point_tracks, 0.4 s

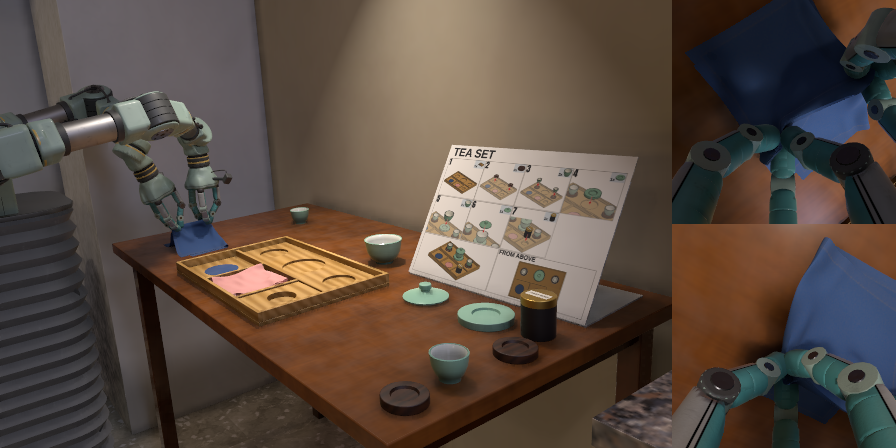R -361 -14 1703, 10 96 26, -82 22 -52, 1, tips 0 -4 148, 7 3 146, -11 8 147. L -434 1 1653, 38 82 42, 74 -54 40, 2, tips 0 6 148, 9 -7 149, -8 -5 149. Base. Camera 442, -7 -97 -24
0: (199.9, 175.9, 1.671)
1: (210.0, 217.1, 1.708)
2: (203.1, 218.7, 1.697)
3: (0.000, -0.004, 0.148)
4: (0.007, 0.003, 0.146)
5: (-0.011, 0.008, 0.147)
10: (153.7, 186.1, 1.602)
11: (179.2, 221.3, 1.657)
12: (172.5, 225.6, 1.648)
13: (0.000, 0.006, 0.148)
14: (0.009, -0.007, 0.149)
15: (-0.008, -0.005, 0.149)
base: (0.000, 0.000, 0.000)

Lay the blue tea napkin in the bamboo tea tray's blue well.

0: (196.8, 161.4, 1.659)
1: (206.9, 203.1, 1.696)
2: (200.2, 204.6, 1.685)
3: (0.000, 0.007, 0.142)
4: (-0.002, -0.001, 0.140)
5: (0.001, 0.000, 0.141)
10: (150.0, 170.8, 1.590)
11: (175.6, 207.0, 1.645)
12: (169.4, 210.9, 1.637)
13: (0.000, -0.007, 0.142)
14: (-0.006, 0.003, 0.140)
15: (0.006, 0.004, 0.140)
